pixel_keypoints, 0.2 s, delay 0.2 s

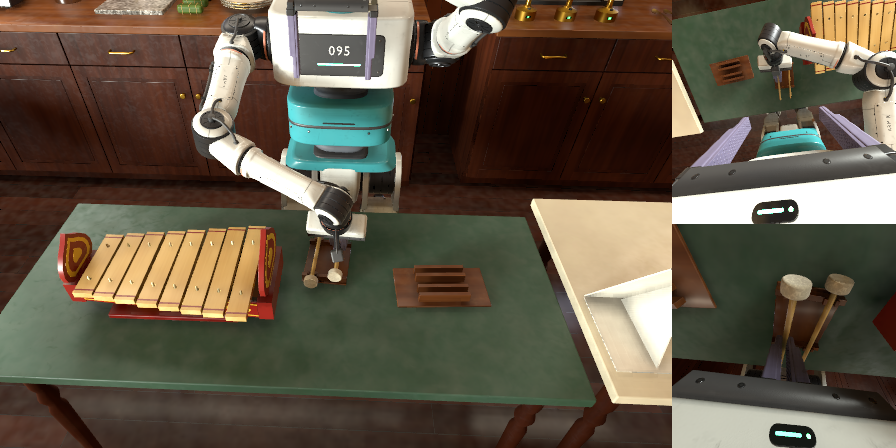R 10 51 1149, 5 34 94, -99 -8 8, 8. L -7 -300 904, 0 74 68, -100 -4 4, 128. Base. Camera 871, 0 -74 -68

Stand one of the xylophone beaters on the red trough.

R500499490506524492499522491 L495175500 B500500500
